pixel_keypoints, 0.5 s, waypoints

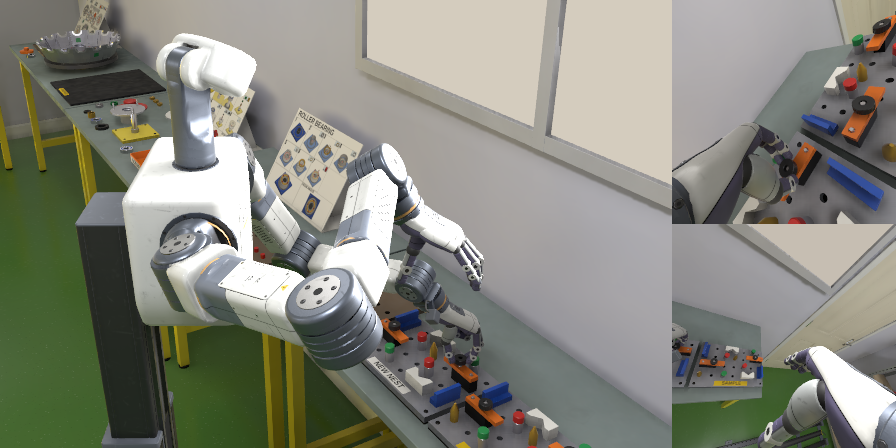R 168 88 1330, 1 89 45, 100 -1 0, 96, tips 15 -12 123, 21 106 124, 4 106 125, -13 107 122, -28 104 102. L 276 295 1784, 1 89 45, -100 5 -7, 21, tips 16 -29 124, 23 -64 126, 6 -64 126, -10 -43 56, -22 -42 51. Base. Camera 1126, -1 -90 -44

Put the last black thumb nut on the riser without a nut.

R603480500565578500635577500t500500500 L626628502619692507627701495t498486496i499507498m500507498r500501501l501501501 B500500500
